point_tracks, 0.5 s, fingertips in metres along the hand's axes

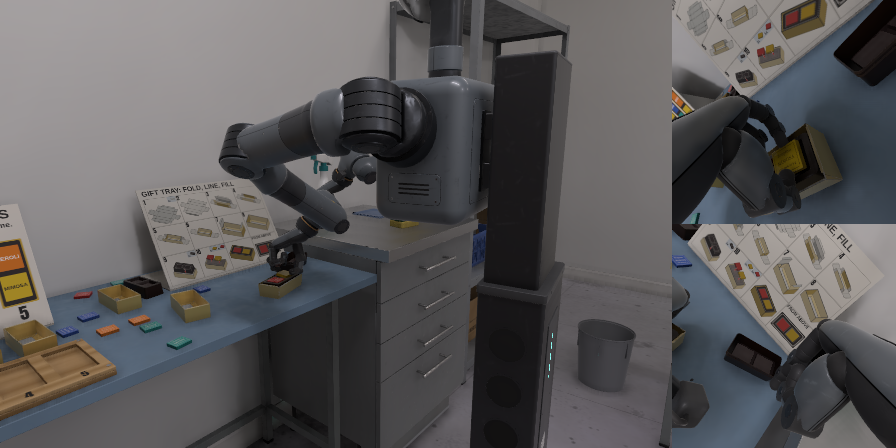R -41 -6 1367, 2 98 21, -89 -8 45, 0, tips 23 44 80, 23 47 124, 6 44 75, -13 40 67. L -143 138 1233, -9 100 0, 96 8 -26, 14, tips 17 -24 108, 26 -66 109, 6 -44 68, -13 -41 60. Base. Camera 1229, -2 -98 -21
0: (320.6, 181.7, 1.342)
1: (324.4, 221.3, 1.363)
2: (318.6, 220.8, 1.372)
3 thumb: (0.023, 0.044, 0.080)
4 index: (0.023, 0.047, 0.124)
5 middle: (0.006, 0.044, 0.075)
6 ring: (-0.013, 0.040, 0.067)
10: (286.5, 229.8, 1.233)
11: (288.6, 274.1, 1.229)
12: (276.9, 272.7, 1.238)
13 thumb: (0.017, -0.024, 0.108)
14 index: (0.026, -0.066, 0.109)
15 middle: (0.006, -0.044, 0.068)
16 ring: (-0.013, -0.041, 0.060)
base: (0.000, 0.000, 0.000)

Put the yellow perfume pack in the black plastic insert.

0: (320.5, 181.7, 1.342)
1: (324.3, 221.3, 1.363)
2: (318.6, 220.8, 1.372)
4 index: (0.023, 0.046, 0.124)
10: (286.7, 230.9, 1.234)
11: (288.7, 275.1, 1.230)
12: (277.3, 273.8, 1.239)
